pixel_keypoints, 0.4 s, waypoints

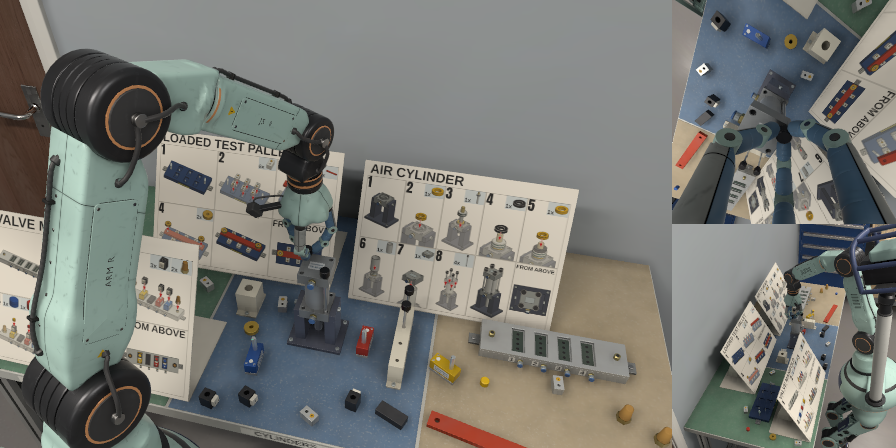R -52 44 1087, 0 75 67, 22 -65 73, 13, tips 0 -14 146, 13 6 146, -12 7 146. Base. Camera 979, 0 -74 -67

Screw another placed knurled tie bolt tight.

R470459500467536508476532493t500509496i485495492m513493493 B500500500
